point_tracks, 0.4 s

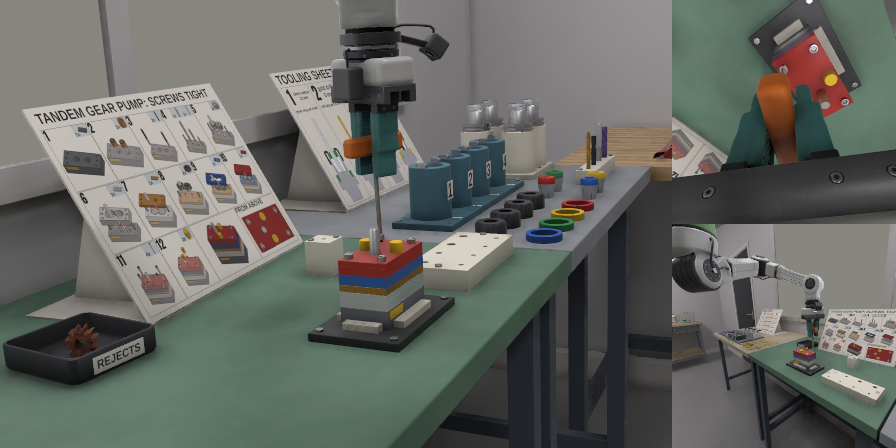R 47 -69 1009, 5 98 21, 61 13 -78, 21. Base. Camera 1169, -6 -98 -21
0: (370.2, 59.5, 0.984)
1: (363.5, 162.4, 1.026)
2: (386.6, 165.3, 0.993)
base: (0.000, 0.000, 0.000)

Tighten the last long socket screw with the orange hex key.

0: (370.0, 60.8, 0.985)
1: (376.1, 163.6, 1.020)
2: (373.1, 166.3, 1.001)
